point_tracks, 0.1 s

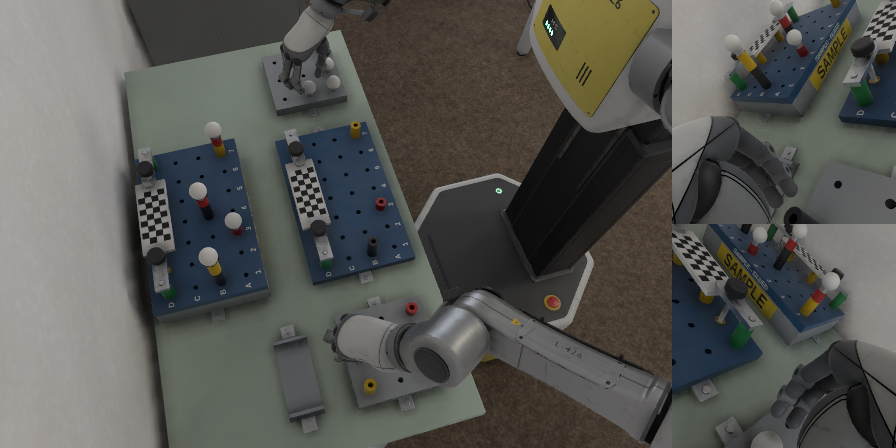R -59 -308 1146, 0 46 89, -77 57 -30, 39, tips 14 23 134, 26 77 136, 6 78 136, -11 44 71. L 42 200 868, 0 46 89, 94 30 -16, 30, tips 15 -27 134, 25 -74 135, 7 -74 135, -11 -43 71. Base. Camera 946, 0 -46 -89
0: (304.5, 34.9, 1.040)
1: (318.1, 71.6, 1.155)
2: (296.4, 85.2, 1.137)
3: (0.014, 0.023, 0.134)
4: (0.026, 0.077, 0.136)
5: (0.006, 0.078, 0.136)
6: (-0.011, 0.044, 0.071)
10: (364.3, 325.2, 0.762)
11: (375.7, 352.3, 0.864)
12: (346.0, 341.6, 0.872)
13: (0.015, -0.027, 0.134)
14: (0.025, -0.074, 0.135)
15: (0.007, -0.074, 0.135)
16: (-0.011, -0.043, 0.071)
base: (0.000, 0.000, 0.000)

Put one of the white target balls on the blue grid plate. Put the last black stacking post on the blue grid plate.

0: (305.0, 40.6, 1.053)
1: (316.6, 77.4, 1.167)
2: (298.7, 88.7, 1.152)
3: (0.015, 0.027, 0.135)
4: (0.026, 0.071, 0.136)
5: (0.006, 0.072, 0.136)
10: (363.5, 328.5, 0.775)
11: (372.2, 354.0, 0.878)
12: (348.1, 345.3, 0.885)
13: (0.016, -0.032, 0.134)
14: (0.025, -0.070, 0.135)
15: (0.007, -0.070, 0.135)
base: (0.000, 0.000, 0.001)
